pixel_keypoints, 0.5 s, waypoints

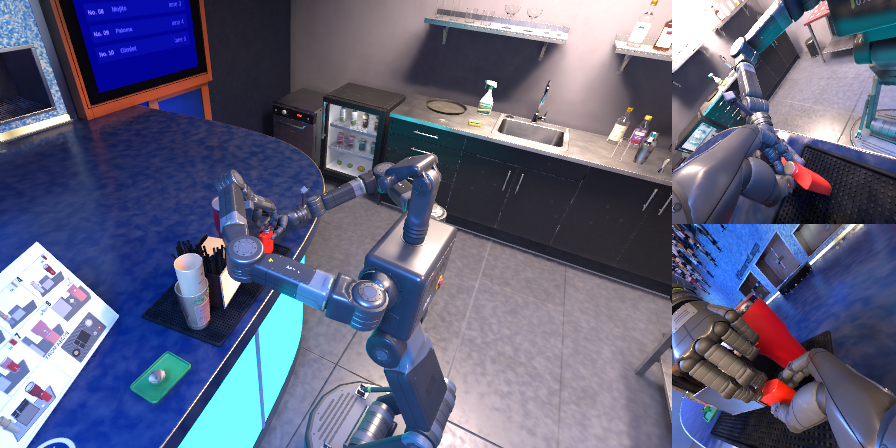R -242 41 1389, -32 69 -65, -94 -16 29, 16, tips 15 29 124, 23 58 125, 4 61 125, -10 43 55, -22 42 51. L -246 12 1352, -7 80 59, -84 28 -47, 13, tips 12 -32 123, 24 -66 126, 5 -55 121, -10 -43 56, -22 -42 51. Base. Camera 948, 7 -80 -59

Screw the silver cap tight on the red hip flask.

R445482502434516504429514501t506541480i498483493m501481490r500500500l500500500 L428461500422508495436501504t503511500i500493499m501482504r500502508l501502506 B500500500
